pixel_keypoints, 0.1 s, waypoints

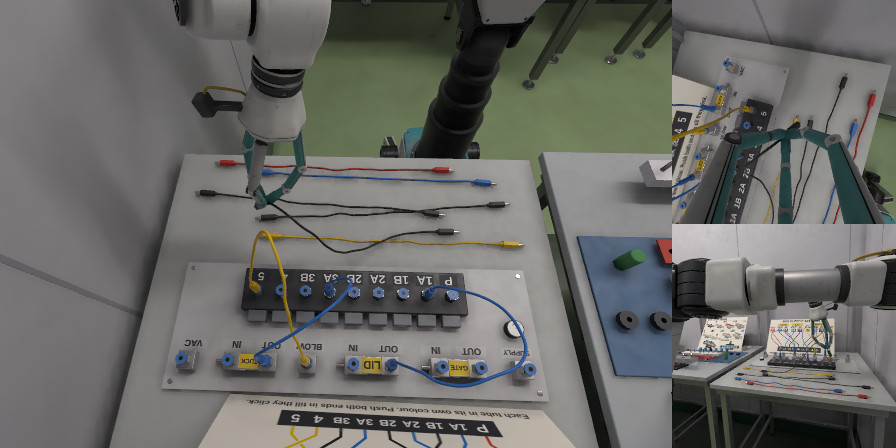R -116 -39 575, -23 62 75, 26 -71 66, 0, tips 0 -3 200, 3 5 200, -5 6 200. Base. Camera 654, -1 -43 -90

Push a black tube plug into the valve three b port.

R443377491438485471446472479t500511496i488490494m511491495 B500500500
